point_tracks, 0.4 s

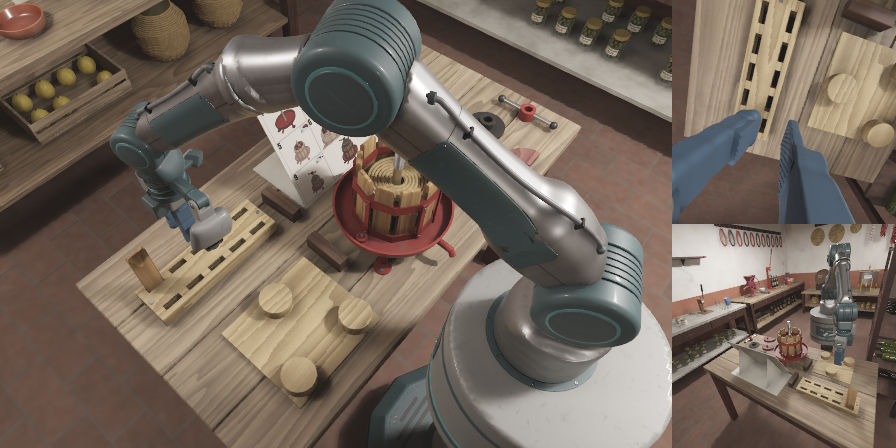R -268 13 940, 1 55 83, 75 55 -38, 26. Base. Camera 1029, -1 -55 -83
0: (170.7, 190.4, 0.840)
1: (181.1, 223.2, 0.949)
2: (197.2, 237.0, 0.931)
base: (0.000, 0.000, 0.000)

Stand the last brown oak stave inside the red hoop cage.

0: (122.0, 205.3, 0.859)
1: (137.0, 235.8, 0.968)
2: (152.0, 249.7, 0.951)
